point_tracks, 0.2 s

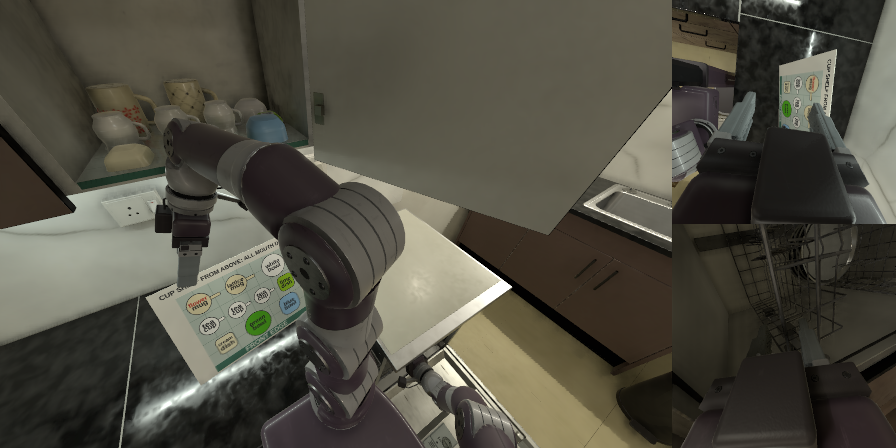R 241 479 885, -42 -23 88, 19 93 33, 41. L -280 73 419, -35 83 43, -49 -55 68, 78. Base. Head 60 40. Camera 1618, 0 -76 -64
0: (418.6, 368.5, 0.779)
1: (395.2, 338.4, 0.875)
2: (396.7, 349.9, 0.895)
10: (190.4, 206.5, 0.368)
11: (184.8, 245.6, 0.452)
12: (186.5, 280.9, 0.386)
base: (0.000, 0.000, 0.000)
head: (1.047, 0.698)

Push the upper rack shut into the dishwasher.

0: (418.7, 368.9, 0.779)
1: (395.2, 338.7, 0.874)
2: (396.7, 350.5, 0.894)
10: (190.5, 206.6, 0.368)
11: (184.8, 245.6, 0.452)
12: (186.6, 280.9, 0.386)
head: (1.046, 0.698)
